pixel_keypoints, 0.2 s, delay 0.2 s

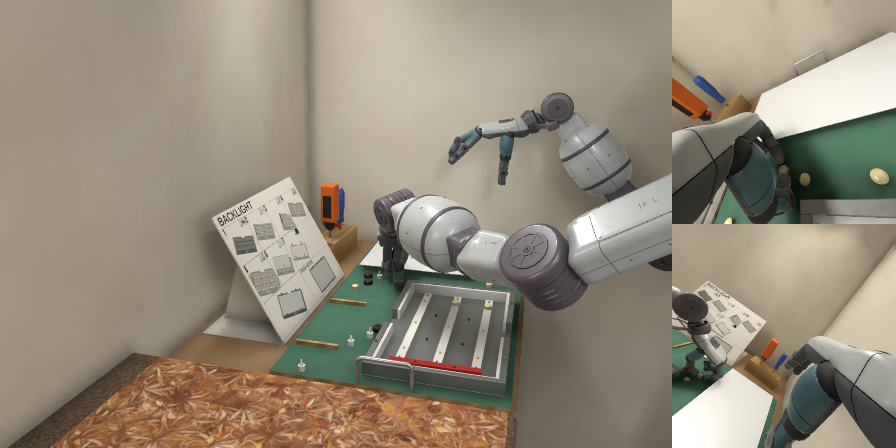R 383 -150 1664, -36 87 34, -91 -41 9, 119, tips 21 -14 152, 30 130 154, 6 130 155. L 152 148 1579, 1 96 28, 8 28 -96, 8, tips 24 -38 133, 26 -78 135, 9 -54 93. Base. Camera 599, -1 -96 -28

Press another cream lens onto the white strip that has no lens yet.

Rt500500500i500500500m500500500 L559518500559586502557582498t500495500i501508500m500500500 B500500500
